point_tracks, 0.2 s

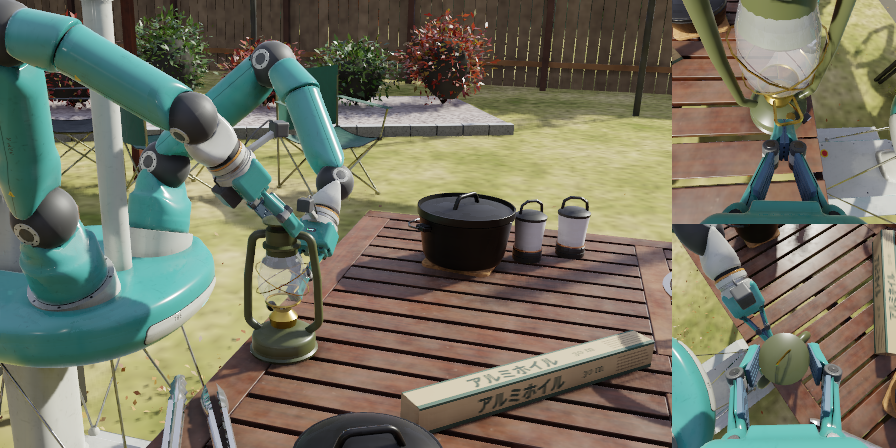R -86 -4 1155, 49 62 62, 62 26 -75, 58. L -70 116 1264, -29 83 -47, -93 -13 35, 0. Camera 585, 1 -95 -31
0: (237.3, 170.7, 1.081)
1: (267.1, 214.5, 1.184)
2: (294.7, 227.1, 1.126)
10: (315.6, 231.7, 1.321)
11: (289.2, 288.6, 1.267)
12: (299.7, 290.5, 1.260)

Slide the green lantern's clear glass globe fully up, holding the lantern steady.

0: (237.9, 171.8, 1.083)
1: (269.0, 216.4, 1.183)
2: (293.3, 227.4, 1.132)
10: (315.7, 230.0, 1.319)
11: (289.4, 286.7, 1.265)
12: (299.8, 288.5, 1.258)
